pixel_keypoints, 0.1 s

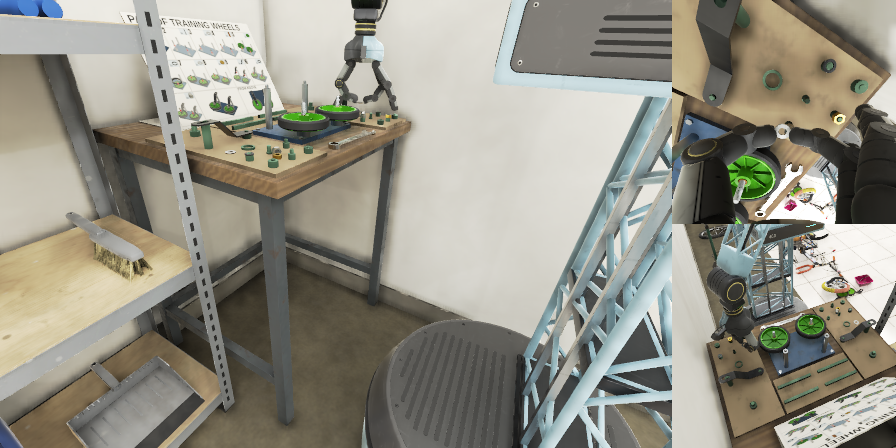R 76 -374 985, -3 87 49, 99 7 -7, 14, tips 0 -21 158, 30 101 174, 0 16 160, -30 101 173. Base. Camera 1012, 3 -87 -49

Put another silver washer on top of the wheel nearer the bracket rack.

R525239484519306483525306486t500502499i500500500m500496498r500500500
